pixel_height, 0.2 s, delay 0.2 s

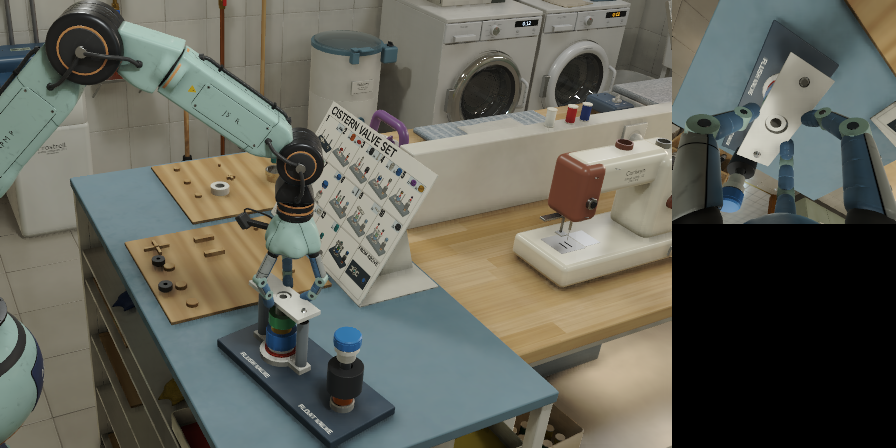R -32 759 1132, -3 100 -2, 77 4 64, 47, tips 0 -39 147, 23 17 144, -22 17 144. Base. Camera 902, 3 48 88, 100 -6 0

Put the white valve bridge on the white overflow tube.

R287295137500500500485t500516496i493492497m506490497 B500500500
